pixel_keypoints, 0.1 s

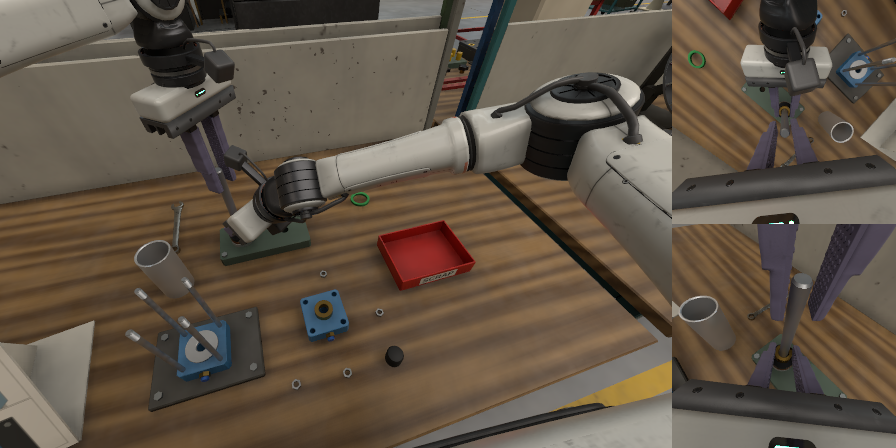R -199 0 567, -59 19 78, 55 -62 56, 30. L -200 -78 483, 1 67 74, -39 68 -61, 25. Base. Camera 494, 0 -67 -74

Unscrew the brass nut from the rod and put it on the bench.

R425479498397505508408492488 L359333498383445496387421501 B500500500
